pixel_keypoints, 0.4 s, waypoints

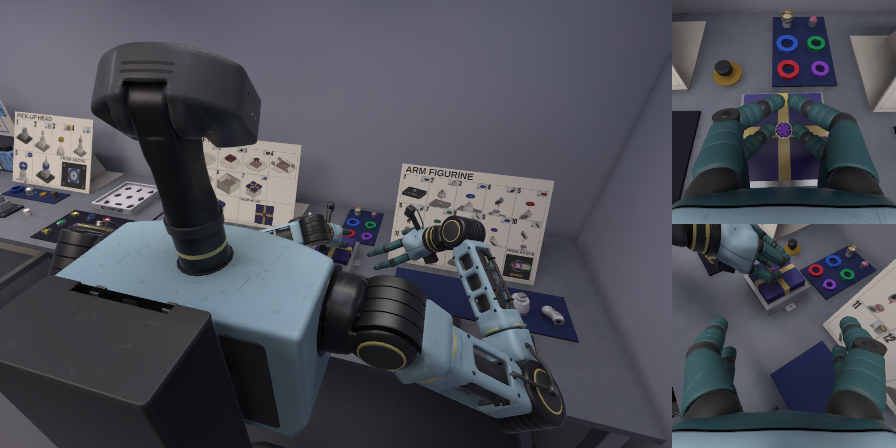R 147 64 893, -51 21 84, 74 -39 55, 112, tips 19 -66 131, 19 66 131, -19 66 131, -19 -66 131. L -2 40 1057, 23 11 97, 95 17 -25, 2, tips 19 11 129, 19 -7 127, -19 -16 130, -19 15 130. Base. Camera 720, 0 -82 -57

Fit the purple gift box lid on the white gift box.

R589524500539551503570521498i500500500m500499500r500500500 L488513500508520496489515505t500517502i500479503m500486501r500514500
